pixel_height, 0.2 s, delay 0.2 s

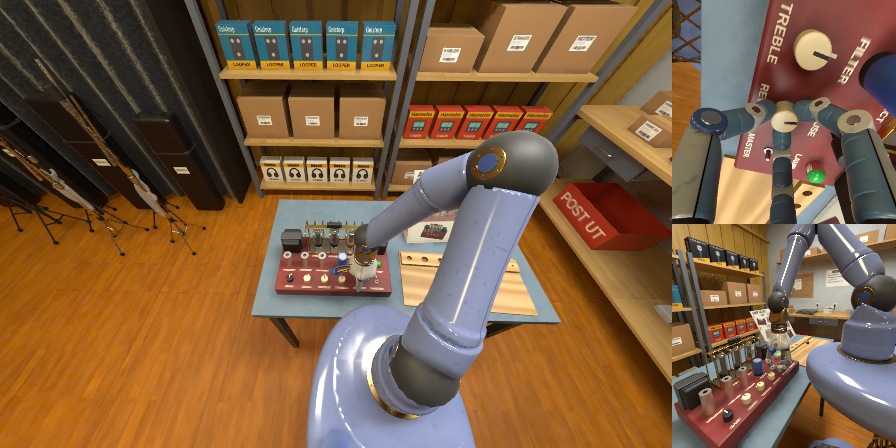R 82 720 320, 0 100 0, 23 0 97, 17, tips 0 -16 146, 14 10 146, -15 6 146. Base. Head 0 52. Camera 795, 0 79 61, 100 0 0

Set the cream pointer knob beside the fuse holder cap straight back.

R359279074500483500485t500513494i484487490m521495490 B500500500
